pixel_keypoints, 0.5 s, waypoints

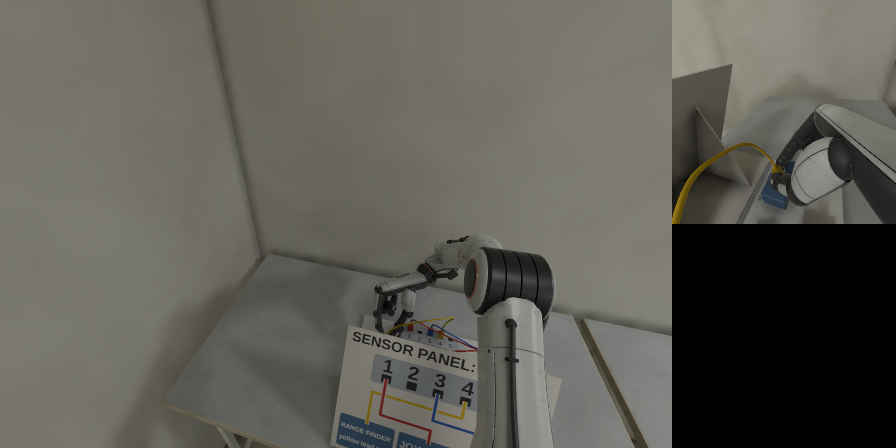R 143 307 797, -24 97 -8, -97 -23 13, 3, tips 21 47 176, 23 79 178, 9 64 90, -14 61 80, -31 59 72. Base. Camera 815, 0 -81 -58

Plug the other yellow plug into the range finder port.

R558602522550665499546663499t502505498i501495498m500500499r500501499l501500500 B500500500
